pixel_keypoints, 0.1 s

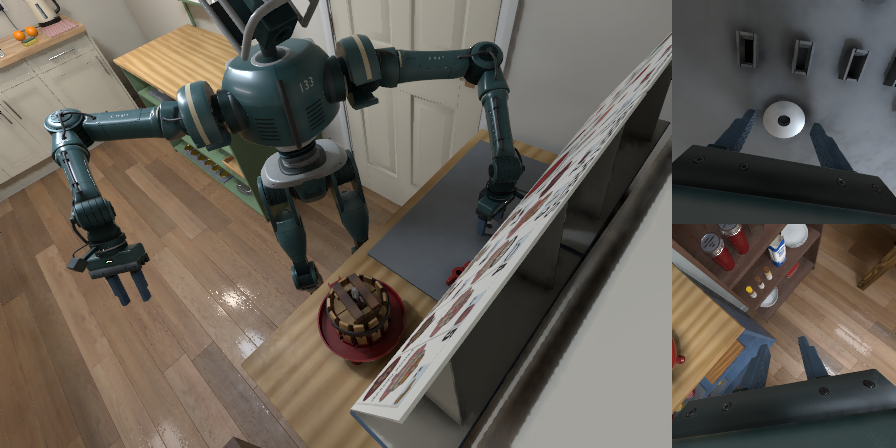R -464 170 801, 21 92 34, -98 21 4, 40. L 451 -3 1014, 16 63 76, -76 57 -31, 77. Base. Camera 1701, -16 -63 -76

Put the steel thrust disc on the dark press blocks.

L660457504642512503662484503 B500500500
